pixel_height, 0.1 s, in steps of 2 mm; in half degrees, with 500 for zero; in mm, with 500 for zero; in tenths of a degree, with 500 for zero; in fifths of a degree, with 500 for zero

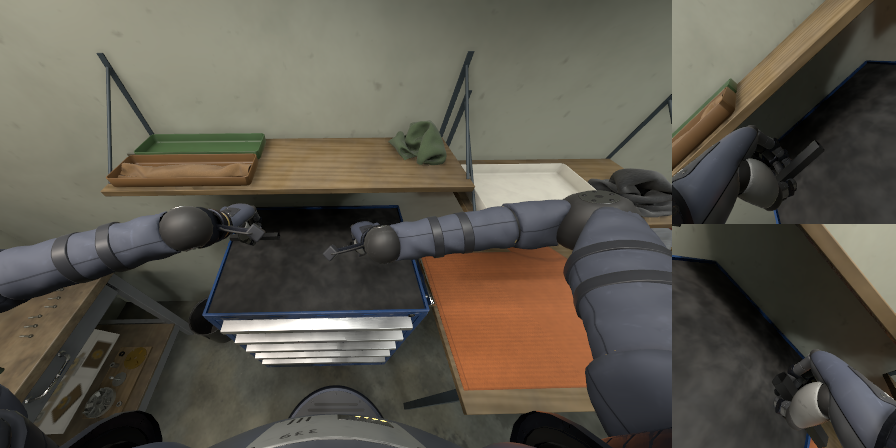R 69 534 370, 6 99 9, -19 -7 98, 0, tips 15 39 123, 21 53 124, 5 52 122, -12 57 121, -27 57 109. L -211 457 362, 1 99 13, -11 13 -98, 15, tips 14 -31 124, 21 -60 125, 4 -61 125, -12 -58 121, -28 -57 109. Base. Head 0 49. Camera 1647, 0 75 66, 100 0 0

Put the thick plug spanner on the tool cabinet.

R353255536498500499500t499512496i500494498m500496498r500498499l501499500 L257242578498500500485t500478492i499512496m501506498r501505498l500500500 B500500500
